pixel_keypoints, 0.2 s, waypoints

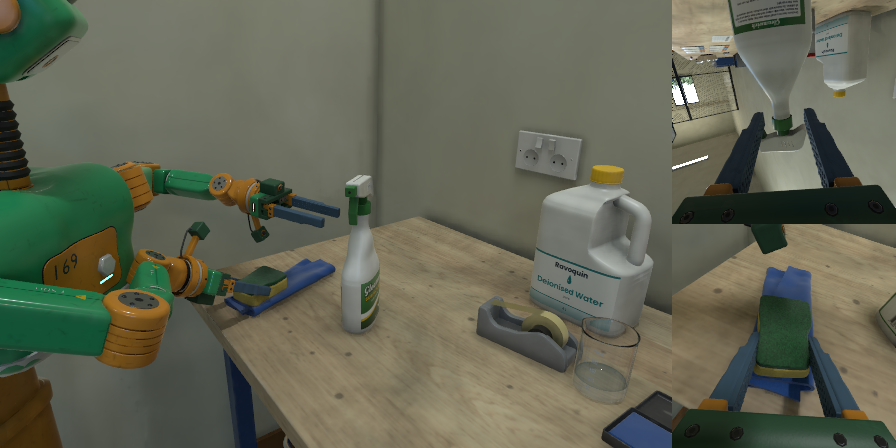R -160 123 898, 57 22 79, 79 13 -60, 51. L -19 -13 823, 87 24 -43, 49 -32 81, 45. Camera 462, -2 -94 -35

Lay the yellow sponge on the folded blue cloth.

R369581500401584509435601491 L434464501497480498480495504
